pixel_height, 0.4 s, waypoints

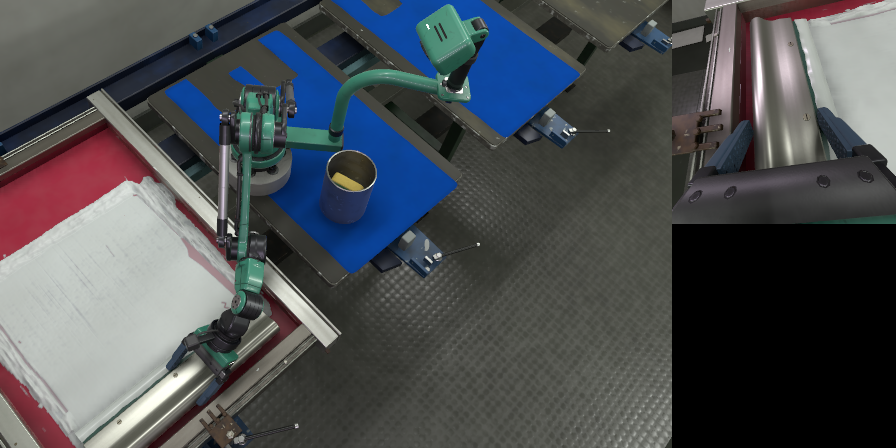R -108 1020 268, -50 70 -50, -71 0 71, 71. Camera 1057, 12 86 50, 99 -14 0

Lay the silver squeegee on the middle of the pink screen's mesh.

R179366064500503500490
